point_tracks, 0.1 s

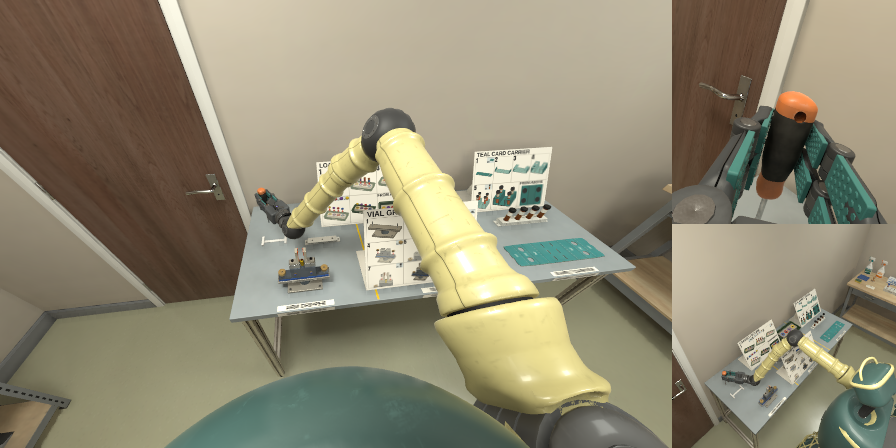R -309 -110 956, -66 -54 53, 75 -46 47, 32. Camera 750, 0 -73 -68
0: (277.3, 211.5, 0.893)
1: (257.1, 199.6, 0.944)
2: (268.2, 194.7, 0.968)

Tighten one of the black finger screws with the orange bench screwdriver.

0: (277.7, 214.0, 0.902)
1: (258.0, 201.9, 0.954)
2: (268.2, 197.3, 0.977)
